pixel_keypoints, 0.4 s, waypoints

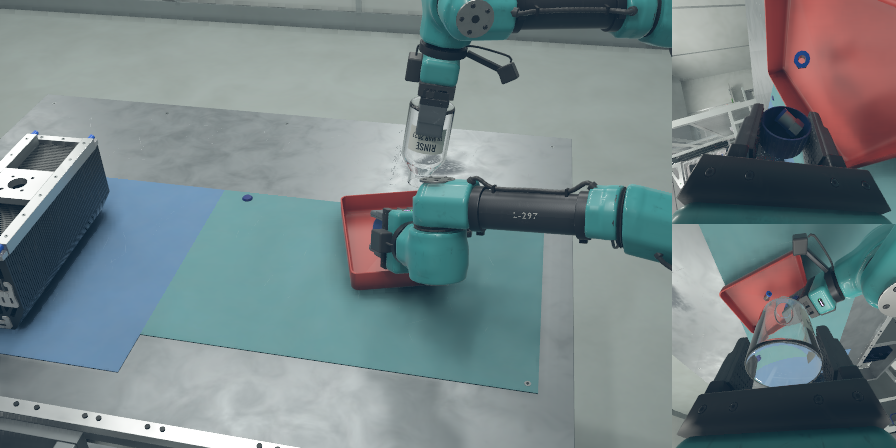R 144 -162 1204, -11 85 52, -14 51 -85, 70. L 78 12 1301, -36 -17 92, -3 98 17, 46. Camera 881, -4 -79 -61

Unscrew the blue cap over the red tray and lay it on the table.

R607226500594324496592355503 L579522495538525491554480501
